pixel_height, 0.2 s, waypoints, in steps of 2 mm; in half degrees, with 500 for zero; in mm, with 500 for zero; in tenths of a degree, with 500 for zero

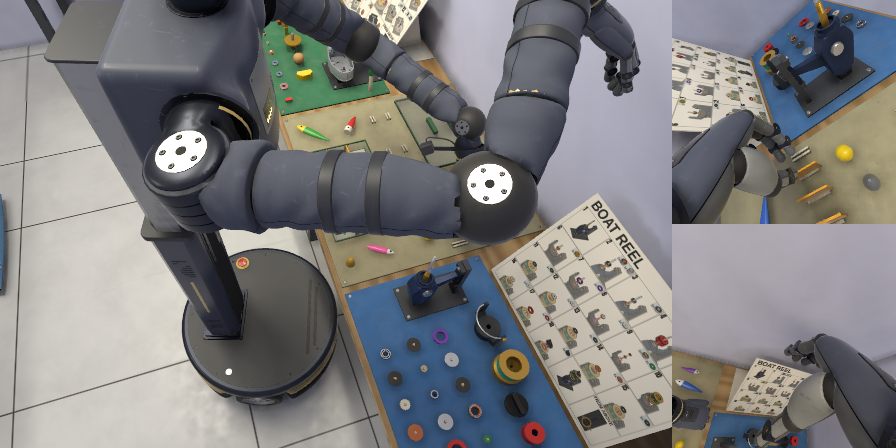R 371 459 552, 0 100 0, 100 0 -1, 96, tips 15 -12 123, 21 106 124, 4 106 125, -13 107 122, -28 104 102. L 319 909 598, -1 100 0, -30 0 95, 12, tips 15 -33 125, 24 -61 125, 6 -60 125, -10 -40 66, -22 -40 59. Base. Camera 1764, 2 85 53, 100 -3 0

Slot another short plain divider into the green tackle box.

R572076652 L461214427500500499501t500499500i500500500m500500500r500500500l500500499 B500500500
